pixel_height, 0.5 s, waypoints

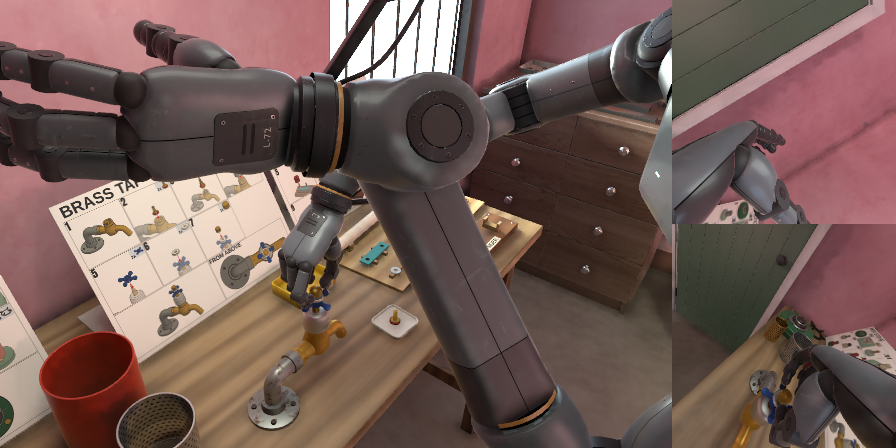R -30 550 638, 1 100 0, -64 0 -77, 15, tips 17 24 108, 26 68 109, 6 44 74, -13 40 66. L -158 96 333, -86 -17 49, 49 2 87, 96, tips 17 13 122, 29 -106 123, 6 -107 125, -18 -107 121. Base. Camera 721, 0 55 84, 100 0 0

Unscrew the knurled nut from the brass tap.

R314291171500626500496t500504500i499496500m500500500r500500501 L077054625500500500500
